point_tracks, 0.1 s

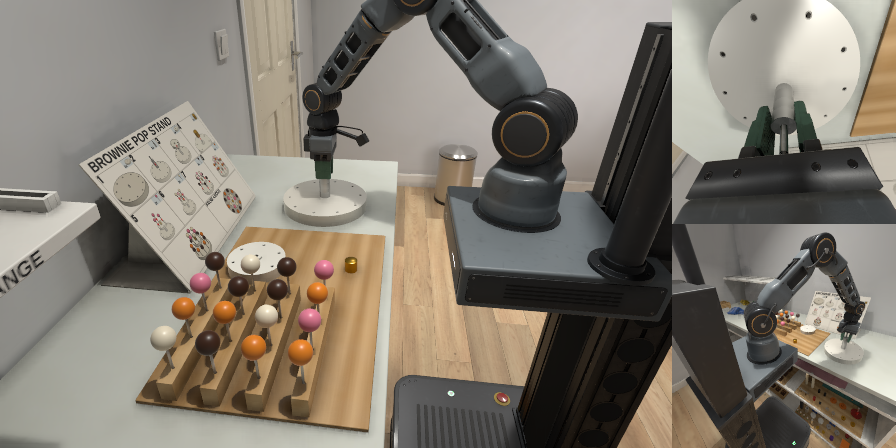R -30 -135 1099, 1 86 51, -13 50 -85, 27. Base. Camera 539, -1 -86 -50
0: (322.1, 124.6, 1.039)
1: (324.8, 166.8, 1.119)
2: (321.9, 174.1, 1.079)
base: (0.000, 0.000, 0.000)

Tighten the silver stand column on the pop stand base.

0: (322.1, 124.7, 1.039)
1: (328.5, 166.3, 1.122)
2: (318.0, 174.6, 1.076)
